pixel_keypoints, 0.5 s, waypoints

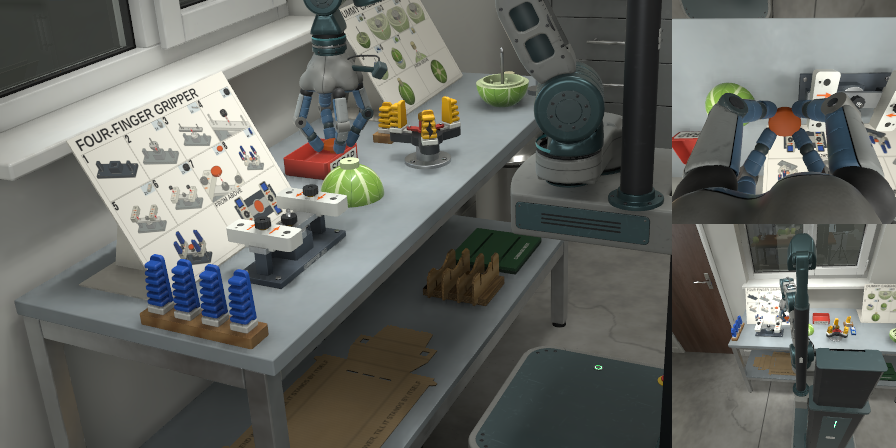R -2 -150 1705, 6 92 40, -96 15 -22, 37, tips 0 -26 157, 27 0 157, 0 30 158, -28 0 157. Base. Camera 706, -9 -91 -40

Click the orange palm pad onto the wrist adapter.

R457321452473420453449425455t500528485i459502473m499455469r542502472 B500500500
